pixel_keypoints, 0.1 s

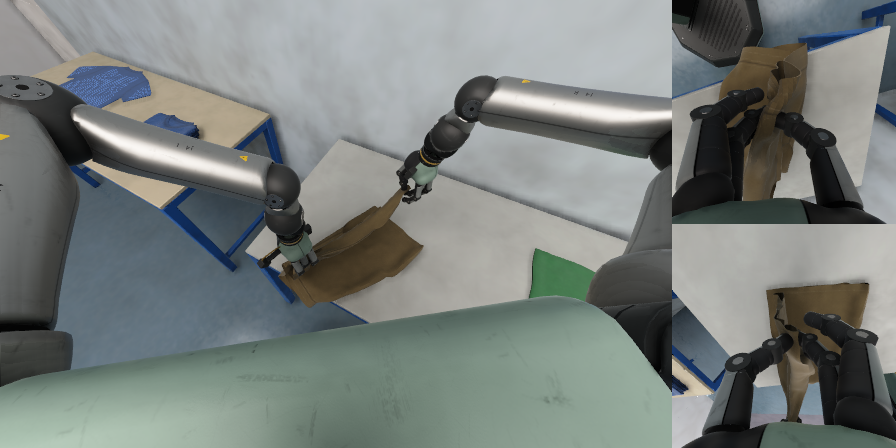R 212 -114 697, -14 35 93, 60 78 -20, 0, tips 0 2 140, 23 31 146, 0 14 151, -23 31 147. L -110 94 646, -4 47 88, -64 -69 34, 0, tips 0 -8 138, 23 -31 147, 0 -21 151, -23 -31 147. Base. Head -8 58. Camera 1565, 0 -53 -85

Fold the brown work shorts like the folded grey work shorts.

R579394503559428502563435501t500517488i500500501m500470486r500500500 L452512500455535500459543501t500487489i500499500m500529488r500500500
